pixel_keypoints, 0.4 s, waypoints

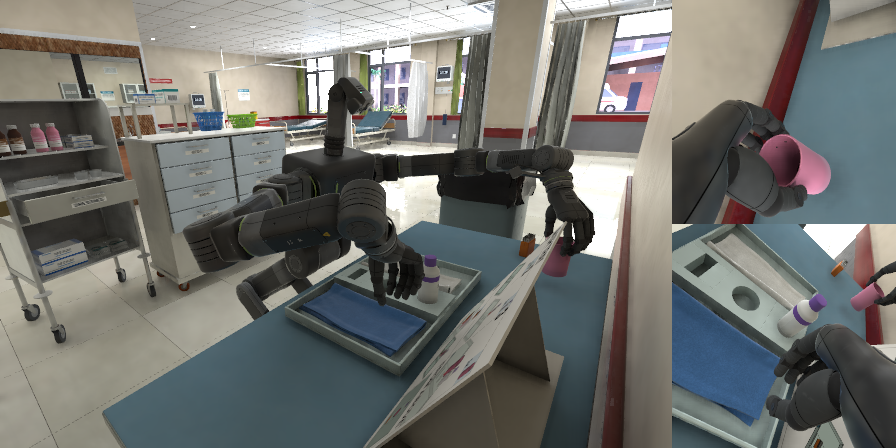R 98 132 638, 3 94 34, 63 -28 72, 21, tips 15 28 125, 21 65 125, 4 65 125, -13 65 122, -27 67 109. L 551 53 838, 3 94 34, -1 -34 94, 52, tips 15 -14 124, 21 -80 125, 4 -81 125, -12 -75 122, -28 -77 109. Base. Camera 465, -3 -94 -34

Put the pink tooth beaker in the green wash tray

R552515500543611497557595503t500500500m500500500l500500500 L716458496702521487714534504t501482497i499510499m500505499r500500500l500500500 B500500500
